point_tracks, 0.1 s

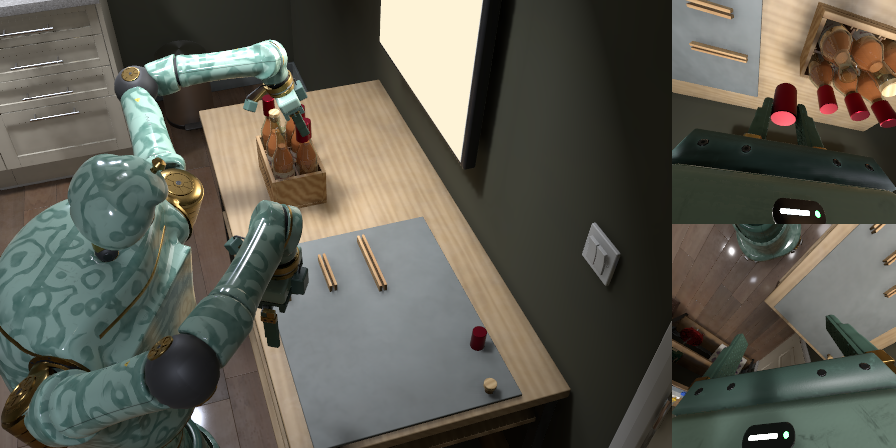R -91 156 1252, 1 72 69, 23 -68 70, 110. L -82 -236 1736, 34 61 71, -29 -66 70, 32. Base. Camera 2161, -1 -72 -69
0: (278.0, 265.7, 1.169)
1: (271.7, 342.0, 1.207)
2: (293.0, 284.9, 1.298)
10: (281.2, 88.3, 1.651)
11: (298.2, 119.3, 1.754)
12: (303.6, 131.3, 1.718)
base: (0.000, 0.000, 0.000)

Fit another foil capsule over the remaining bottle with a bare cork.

0: (278.3, 265.8, 1.169)
1: (272.0, 342.1, 1.207)
2: (293.3, 285.0, 1.298)
10: (269.8, 72.5, 1.676)
11: (287.6, 104.9, 1.777)
12: (291.8, 114.2, 1.748)
